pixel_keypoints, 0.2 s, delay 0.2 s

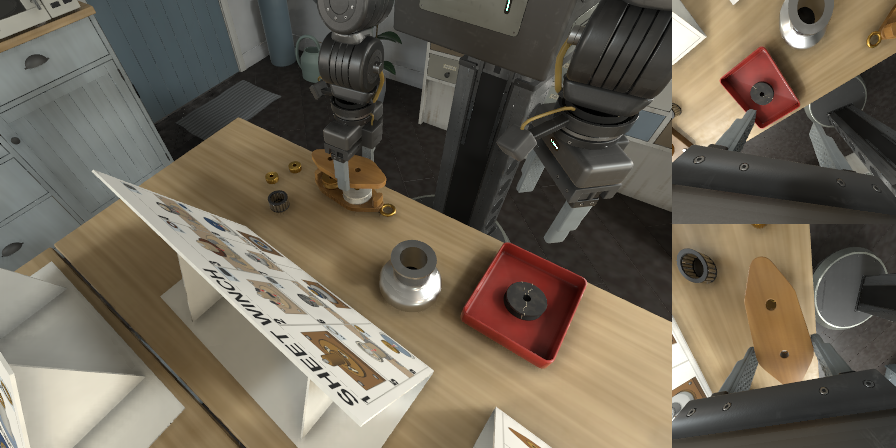R 37 -100 682, 7 62 78, 57 -67 48, 73. L 264 -21 472, 7 62 78, -9 -78 63, 76. Base. Camera 546, -8 -63 -78

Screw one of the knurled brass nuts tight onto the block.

R516344516506444518530405510 L742359501686434501719517501 B500500500
